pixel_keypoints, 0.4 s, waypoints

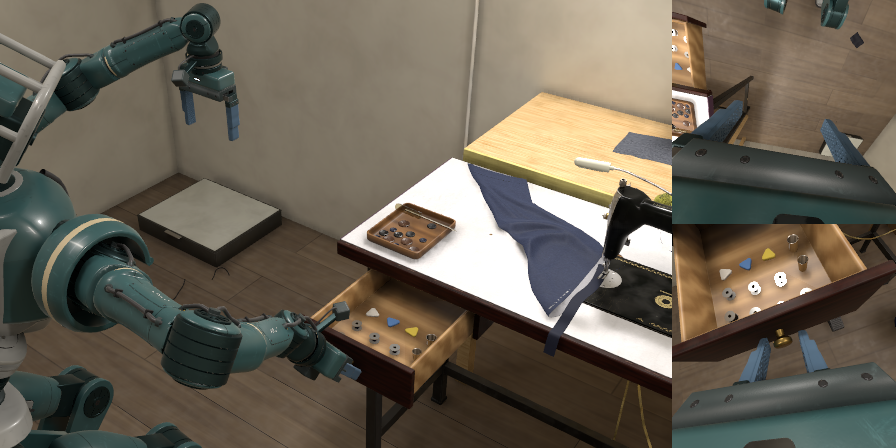R 15 257 1464, 48 39 79, 69 39 -61, 40. L -247 -195 1605, 1 84 54, -79 -32 52, 110. Camera 1045, -1 -84 -54

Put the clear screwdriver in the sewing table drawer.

R474627477500647475516674479 L369267500
